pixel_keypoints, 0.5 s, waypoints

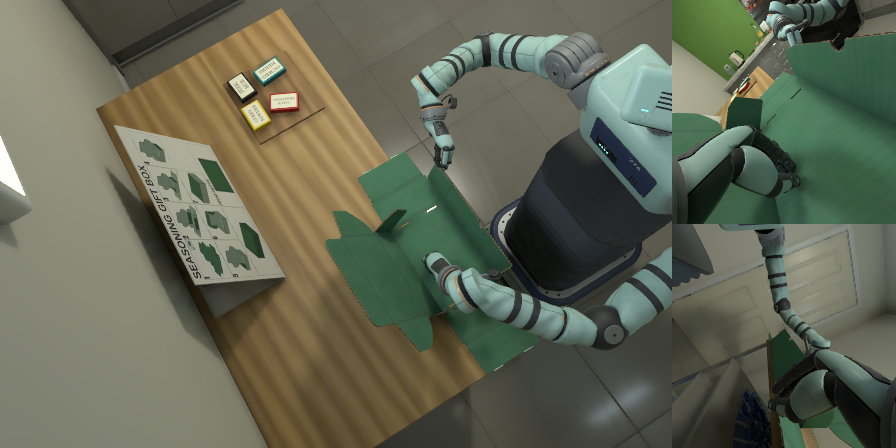R 258 -142 1400, -7 81 58, 32 57 -76, 4, tips 13 31 104, 17 48 106, 3 48 106. L 236 111 1316, 9 33 94, 57 75 -32, 4, tips 13 -30 105, 17 -47 105, 4 -47 105. Base. Camera 2190, -9 -33 -94

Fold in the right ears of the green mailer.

R588382486587442489593451484t500500500i501501500m500500500 L602551509602579507594564509t498500500i501494501m499498501 B500500500
